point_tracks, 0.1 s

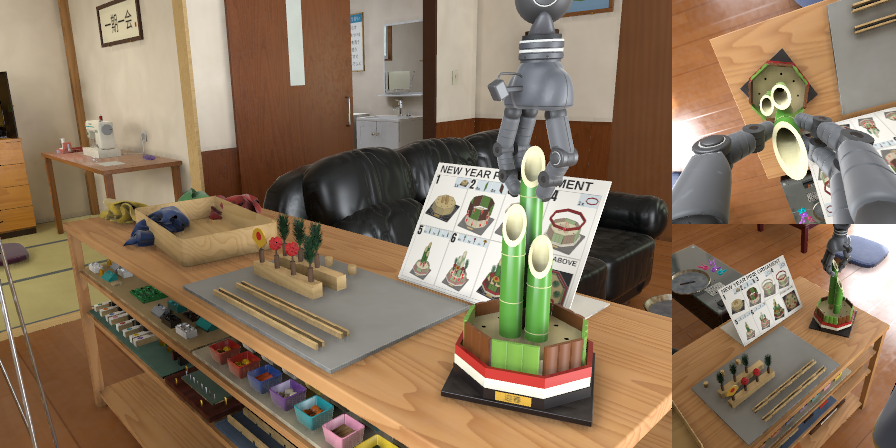R 296 -60 833, 4 96 27, -35 -24 91, 23, tips 0 -23 176, 15 23 178, -15 22 178. Camera 476, -4 -97 -25
0: (537.3, 101.1, 0.801)
1: (542.6, 185.4, 0.814)
2: (523.5, 180.5, 0.852)
3: (0.000, -0.023, 0.176)
4: (0.015, 0.023, 0.178)
5: (-0.015, 0.022, 0.178)

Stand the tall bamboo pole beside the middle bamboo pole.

0: (536.6, 109.6, 0.804)
1: (538.7, 192.5, 0.823)
2: (526.1, 189.0, 0.849)
3: (0.000, -0.009, 0.171)
4: (0.015, 0.012, 0.175)
5: (-0.015, 0.011, 0.175)
